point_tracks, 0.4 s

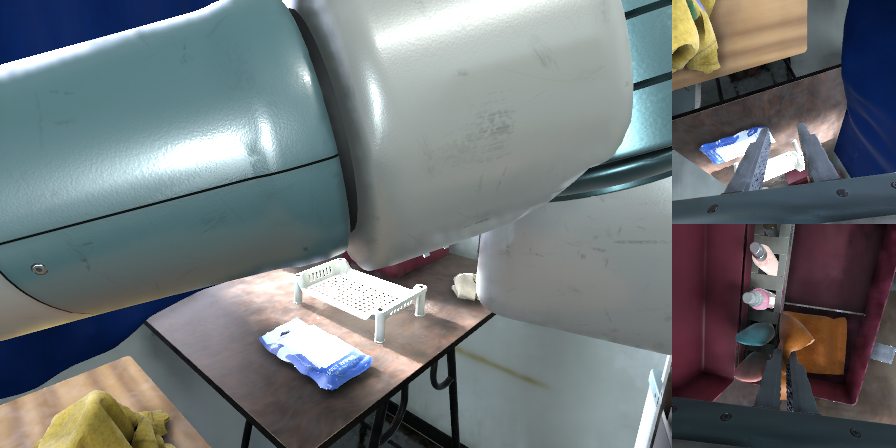R 134 5 1257, -11 92 37, 70 33 -63, 7. L -312 86 641, 25 61 75, -69 -43 58, 39. Base. Camera 461, 1 -96 -27
0: (383.9, 187.8, 1.213)
1: (374.6, 223.1, 1.266)
2: (381.4, 226.1, 1.249)
10: (84.9, 231.8, 0.551)
11: (131.3, 267.6, 0.658)
12: (146.6, 286.6, 0.624)
base: (0.000, 0.000, 0.000)

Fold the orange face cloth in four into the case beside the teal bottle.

0: (389.9, 197.7, 1.206)
1: (378.5, 231.8, 1.262)
2: (384.5, 235.0, 1.248)
10: (85.0, 231.8, 0.551)
11: (131.4, 267.6, 0.658)
12: (146.7, 286.6, 0.624)
